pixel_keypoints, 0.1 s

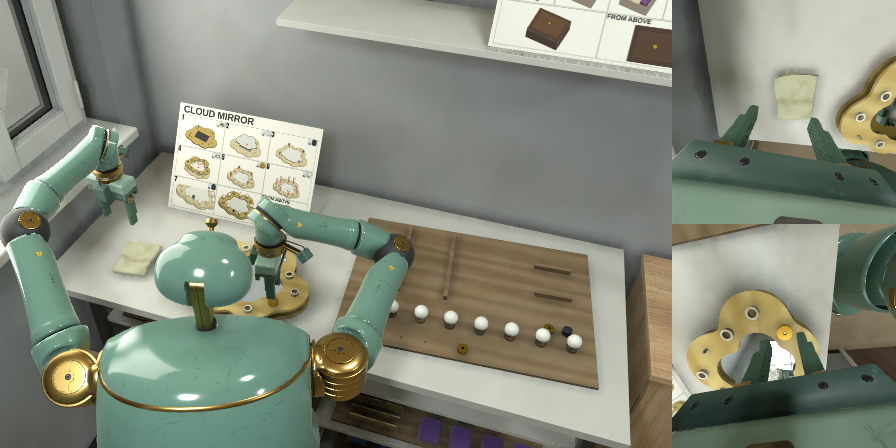R -146 147 1478, -2 76 65, -17 63 -75, 35. L -540 -23 1589, -2 76 65, 92 27 -30, 70. Base. Camera 1163, 2 -76 -65

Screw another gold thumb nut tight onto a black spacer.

R439535497443579498440605497 L274427500 B500500500
